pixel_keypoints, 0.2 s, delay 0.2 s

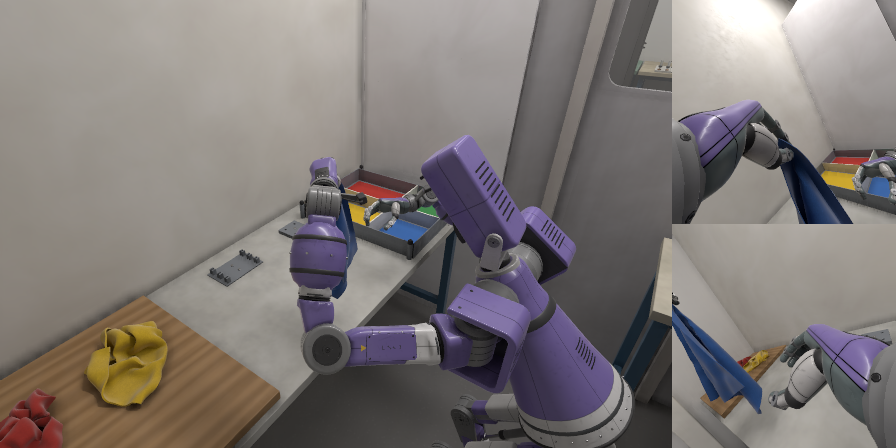R 137 -4 1376, -48 73 -49, -88 -39 28, 50, tips 15 14 124, 21 79 125, 4 79 125, -13 79 122. L -6 -110 1080, 13 18 97, 19 96 -20, 0, tips 17 -42 123, 21 -55 125, 4 -47 126, -13 -47 122. Base. Camera 1760, -2 -85 -52

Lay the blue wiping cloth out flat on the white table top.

R553462494547505493531495492t500502500i500498500m500498500r500499500 L489414500t500487495i499508497m501506497r500499500 B500500500
